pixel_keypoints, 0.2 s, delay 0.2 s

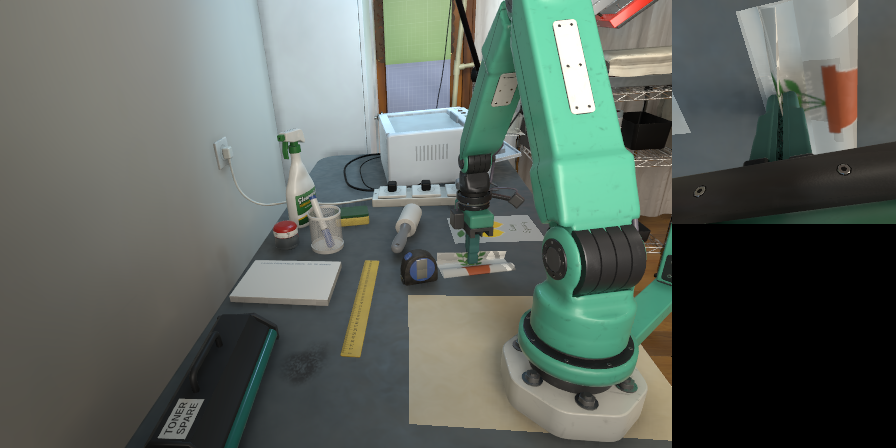R 299 73 912, 10 92 39, 3 39 -92, 2. Camera 490, -9 -90 -42

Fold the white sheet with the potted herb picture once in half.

R637479490632548501638562483
